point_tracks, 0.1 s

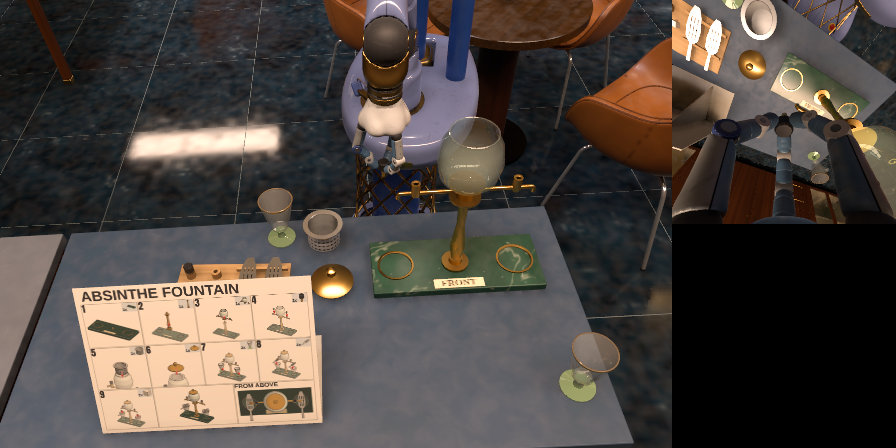R 90 -116 1092, 5 68 73, 100 -3 -3, 16, tips 0 -16 146, 14 8 147, -14 8 146. Base. Camera 1065, -5 -67 -74
0: (383.5, 109.3, 1.004)
1: (372.9, 161.8, 1.092)
2: (392.0, 161.1, 1.091)
3: (0.000, -0.016, 0.146)
4: (0.014, 0.008, 0.147)
5: (-0.014, 0.008, 0.146)
base: (0.000, 0.000, 0.000)

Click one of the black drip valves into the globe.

0: (402.2, 110.7, 1.005)
1: (395.0, 162.8, 1.094)
2: (406.1, 162.2, 1.093)
3: (0.000, -0.008, 0.142)
4: (0.002, 0.001, 0.141)
5: (-0.003, 0.002, 0.140)
